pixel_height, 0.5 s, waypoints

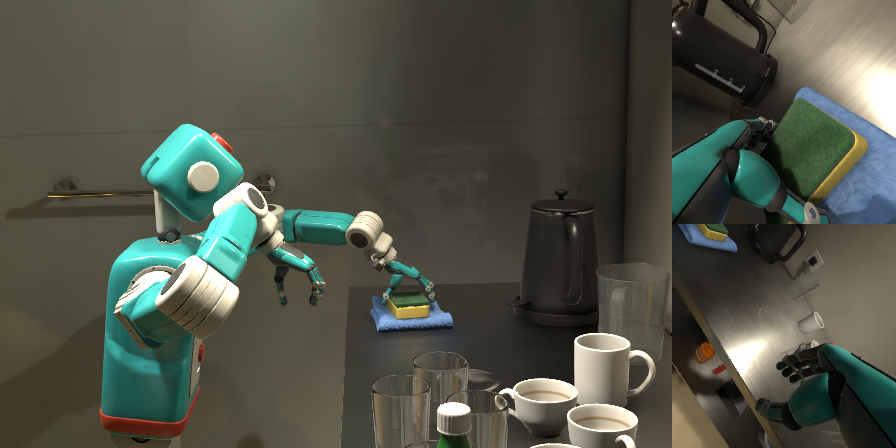R -69 393 1343, -1 100 0, 99 1 15, 31, tips 10 10 82, 13 51 83, 3 51 83, -8 52 80, -18 53 72. L 121 522 1737, 0 100 0, -99 0 -12, 63, tips 10 15 78, 14 -76 78, 2 -76 79, -8 -77 76, -19 -75 63. Camera 564, -1 21 98, 100 3 0

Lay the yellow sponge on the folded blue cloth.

R297298170t500499500i500500500m500501500r500500500l500499501 L407284075t500499500i500500500m500500500r500501500l500500500
